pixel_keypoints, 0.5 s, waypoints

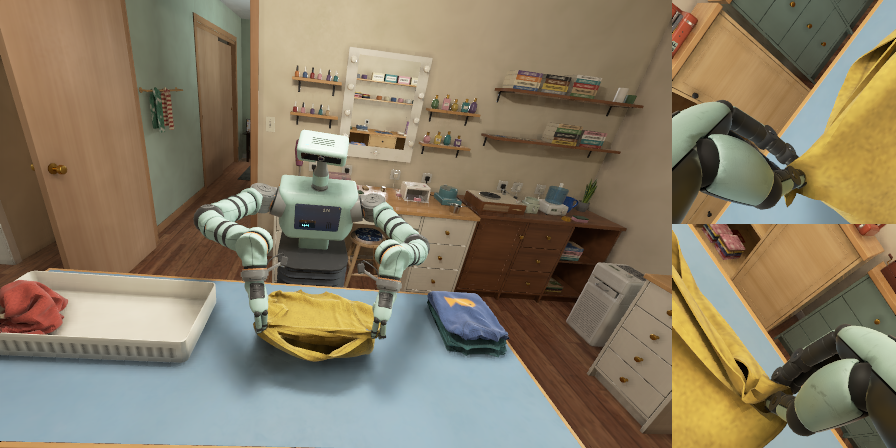R -190 254 754, -13 89 45, 25 46 -85, 0, tips 13 39 102, 19 45 104, 7 47 104. L 103 283 784, -11 89 45, 13 -44 89, 0, tips 14 -38 103, 18 -47 106, 2 -41 103. Base. Camera 1514, 11 -91 -41

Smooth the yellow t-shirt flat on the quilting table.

R424560505423612509423621510t505529480i497477487m498488493 L550570514541620517541628518t504466477i497527484m503508495 B500500500
